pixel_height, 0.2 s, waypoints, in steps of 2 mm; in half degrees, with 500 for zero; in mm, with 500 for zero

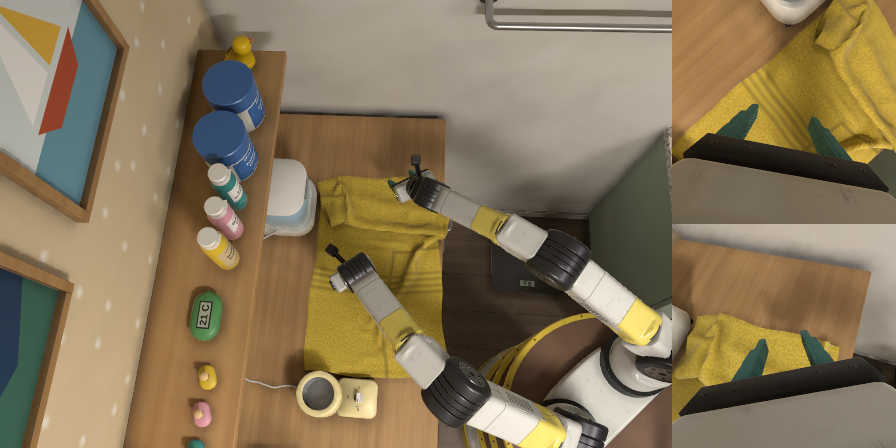R 63 1567 673, -25 82 52, 90 -1 43, 57. L -92 1543 384, -13 97 23, 86 0 51, 86. Camera 2526, -8 94 32, 100 8 0

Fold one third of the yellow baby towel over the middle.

R394180477501499501503 L349287485493501496500
